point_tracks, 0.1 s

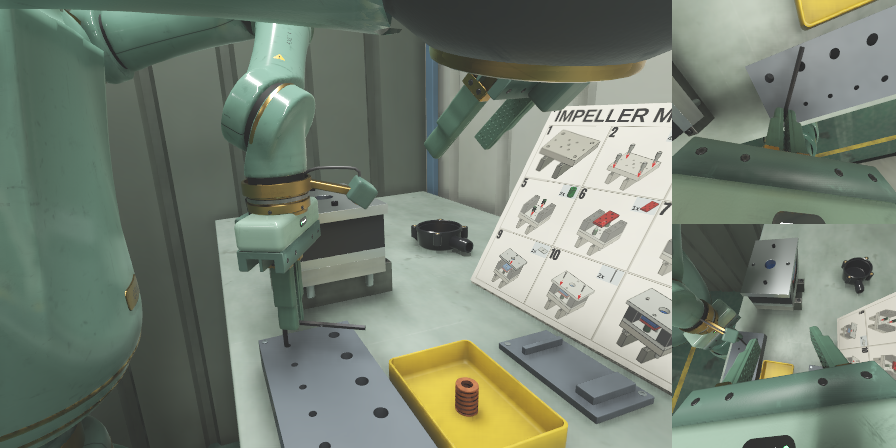R 130 -86 410, -36 55 75, 81 -21 55, 70. L -49 100 444, 7 96 27, -26 28 -92, 4. Base. Camera 287, -7 -96 -27
0: (555.8, 30.4, 0.320)
1: (433.9, 142.3, 0.385)
2: (490.6, 133.8, 0.434)
10: (278.6, 207.6, 0.411)
11: (286.0, 319.4, 0.432)
12: (294.1, 308.5, 0.455)
base: (0.000, 0.000, 0.000)

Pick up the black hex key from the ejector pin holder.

0: (555.2, 30.2, 0.320)
1: (433.6, 142.3, 0.386)
2: (490.2, 133.6, 0.435)
10: (278.1, 196.5, 0.407)
11: (286.2, 308.7, 0.431)
12: (292.9, 300.1, 0.450)
